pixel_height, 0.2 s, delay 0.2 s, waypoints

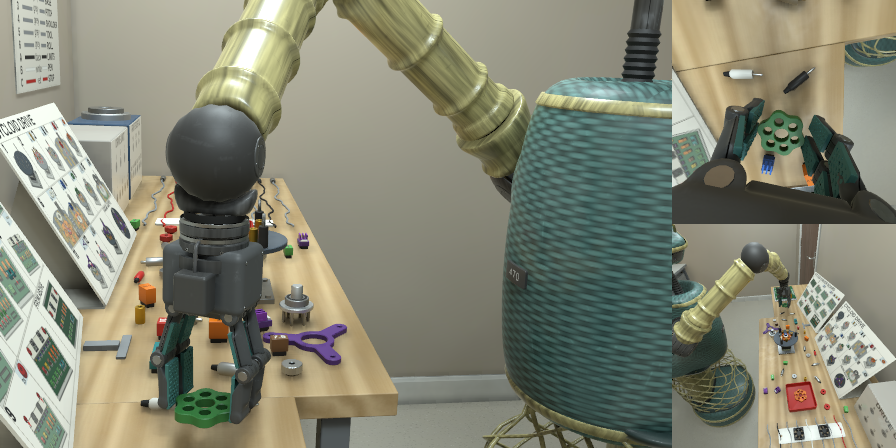R -106 319 619, -1 100 -1, 96 1 -28, 61. Camera 375, 1 23 97, 100 -5 0

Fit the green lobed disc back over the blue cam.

R215322108501500499495
